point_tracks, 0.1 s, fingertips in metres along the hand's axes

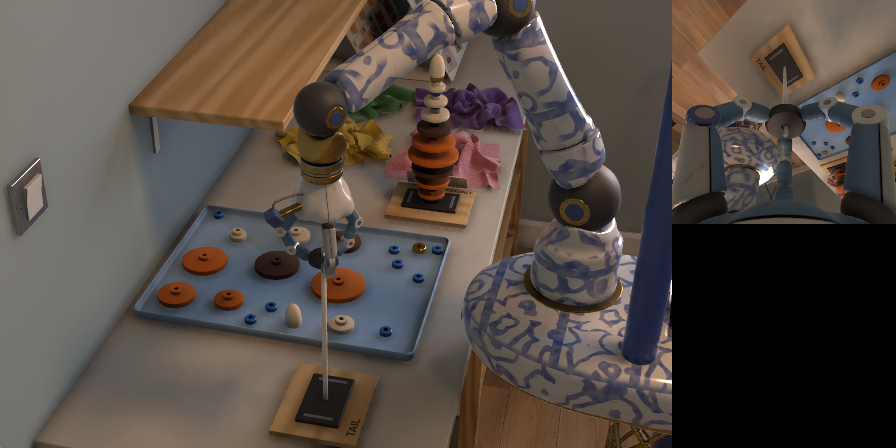R -18 57 1587, 1 85 53, -20 -52 83, 37, tips 0 -25 132, 24 14 132, -23 14 132. Base. Camera 1184, -1 -84 -54
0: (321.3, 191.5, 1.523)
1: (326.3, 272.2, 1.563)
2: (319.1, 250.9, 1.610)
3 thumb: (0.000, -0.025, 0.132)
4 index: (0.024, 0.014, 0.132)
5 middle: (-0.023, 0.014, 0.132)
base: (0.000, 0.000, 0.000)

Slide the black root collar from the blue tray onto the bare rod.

0: (321.3, 194.1, 1.525)
1: (325.4, 271.8, 1.571)
2: (320.0, 256.0, 1.606)
3 thumb: (0.000, -0.018, 0.129)
4 index: (0.013, 0.009, 0.127)
5 middle: (-0.013, 0.008, 0.127)
